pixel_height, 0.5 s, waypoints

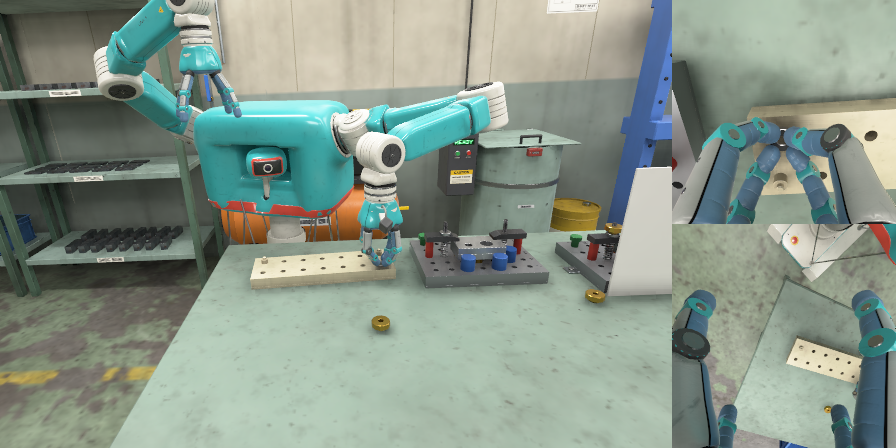R -271 74 864, 0 100 0, 93 0 -36, 126, tips 0 -73 123, 72 0 123, 0 72 123, -72 0 123. L 73 358 718, 0 100 0, -70 0 -72, 10, tips 0 9 121, 13 0 122, 0 -14 122, -12 0 122. Base. Camera 395, -1 36 93, 100 4 0

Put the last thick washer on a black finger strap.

R207111320 L380255043500501499513t500508502i505500501m500493501r493500501 B500500500
